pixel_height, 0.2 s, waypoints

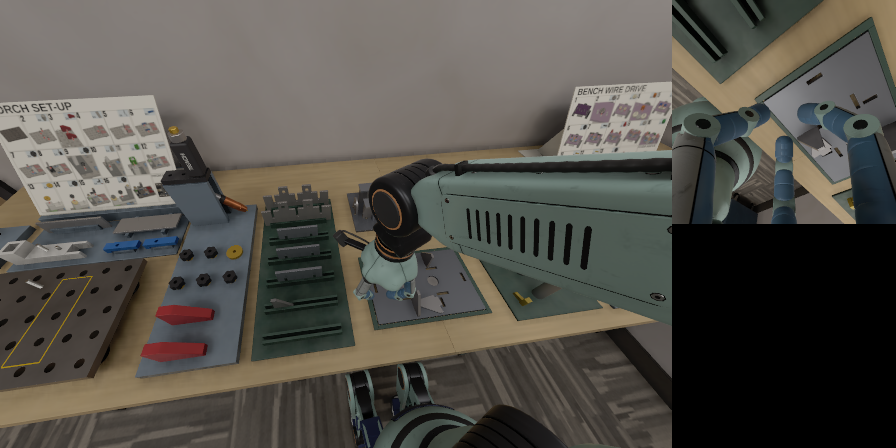R 89 431 192, 1 100 0, 85 -1 53, 30, tips 0 -23 146, 20 11 146, -20 12 146. Base. Camera 536, 0 77 64, 100 0 0

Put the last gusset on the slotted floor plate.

R363288104500481500499t500500500i500500500m500500500 B500500500
